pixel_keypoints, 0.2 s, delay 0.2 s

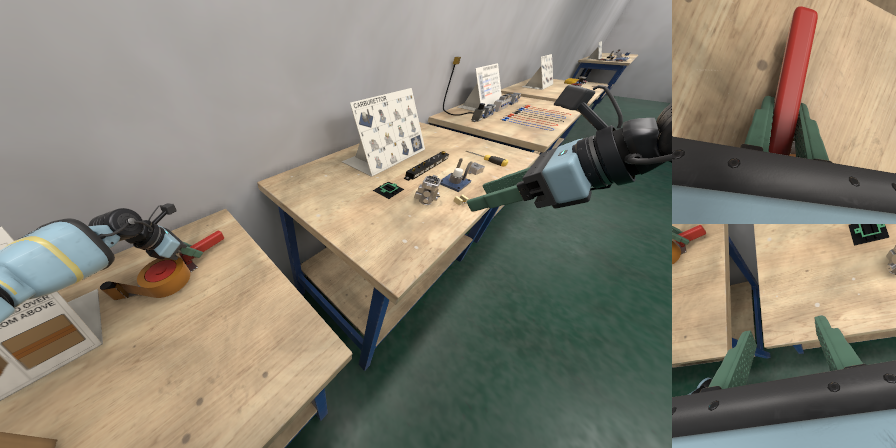R 256 -50 385, -50 21 84, 71 -46 54, 64. L -437 85 693, 30 39 87, 80 40 -45, 22. Base. Head 0 41. Camera 1329, 0 -75 -66

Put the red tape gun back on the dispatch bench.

R747410498 L320521500365549489353532512 B500500500
